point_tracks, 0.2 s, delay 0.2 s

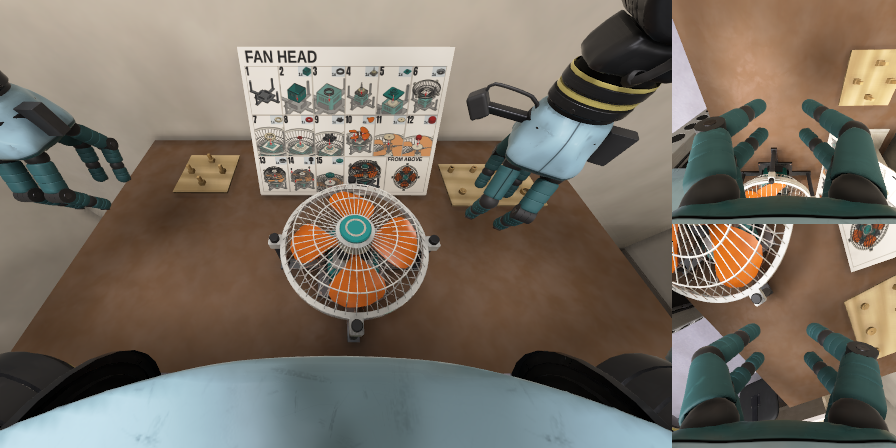R 219 -34 314, -1 54 84, 50 -73 47, 47, tips 18 -32 131, 19 31 131, -19 31 131, -19 -31 131. L -349 -54 329, 0 54 84, 3 -84 54, 36, tips 19 26 131, 19 -26 131, -19 -26 131, -19 26 131. Base. Head 0 57. Camera 444, 0 -54 -84
0: (567.1, 119.1, 0.213)
1: (486.9, 215.6, 0.298)
2: (495.1, 183.0, 0.330)
3: (0.018, -0.032, 0.131)
4: (0.019, 0.031, 0.131)
5: (-0.019, 0.031, 0.131)
6: (-0.019, -0.031, 0.131)
10: (-8.5, 106.1, 0.228)
11: (108.1, 172.4, 0.344)
12: (85.0, 201.3, 0.314)
13: (0.019, 0.026, 0.131)
14: (0.019, -0.026, 0.131)
15: (-0.019, -0.026, 0.131)
16: (-0.019, 0.026, 0.131)
base: (0.000, 0.000, 0.000)
head: (0.001, 1.000)

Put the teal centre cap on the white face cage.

0: (660.8, 110.8, 0.223)
1: (558.1, 212.1, 0.304)
2: (560.3, 171.2, 0.345)
3: (0.018, -0.042, 0.131)
4: (0.019, 0.043, 0.131)
5: (-0.019, 0.043, 0.131)
6: (-0.019, -0.043, 0.131)
10: (-7.6, 106.1, 0.228)
11: (108.5, 172.4, 0.344)
12: (85.4, 201.3, 0.314)
